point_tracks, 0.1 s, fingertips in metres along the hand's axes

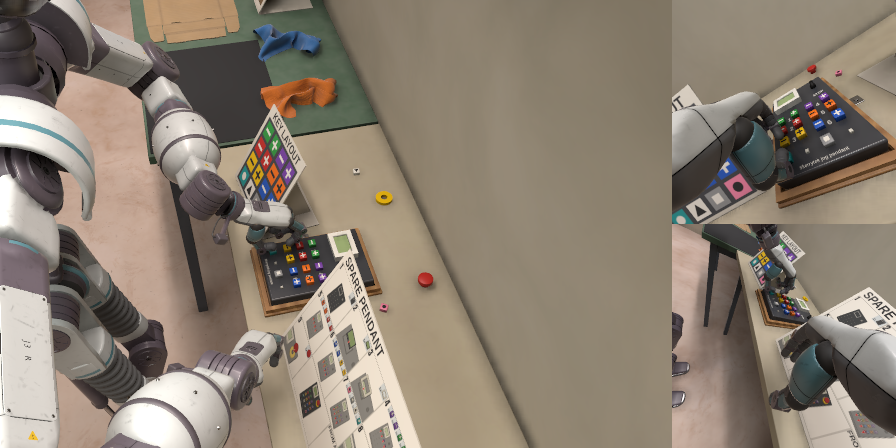R -154 298 1370, 1 63 78, 37 -73 58, 70, tips 21 13 153, 30 103 155, 6 104 155. L -129 53 1658, 15 62 77, -94 34 -9, 8, tips 23 -38 131, 26 -80 136, 9 -54 93. Base. Camera 2094, 1 -67 -74
0: (249.3, 345.9, 1.276)
1: (245.5, 396.2, 1.344)
2: (265.5, 356.9, 1.396)
3 thumb: (0.021, 0.013, 0.153)
4 index: (0.030, 0.103, 0.155)
5 middle: (0.006, 0.104, 0.155)
10: (269.0, 213.4, 1.566)
11: (274.7, 247.8, 1.657)
12: (286.0, 243.6, 1.659)
13 thumb: (0.023, -0.038, 0.131)
14 index: (0.026, -0.080, 0.136)
15 middle: (0.009, -0.054, 0.093)
base: (0.000, 0.000, 0.000)

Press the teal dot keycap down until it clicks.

0: (249.9, 345.6, 1.276)
1: (246.1, 396.0, 1.344)
2: (266.1, 356.6, 1.396)
10: (269.4, 212.8, 1.566)
11: (274.6, 247.4, 1.657)
12: (287.7, 242.5, 1.660)
13 thumb: (0.024, -0.033, 0.136)
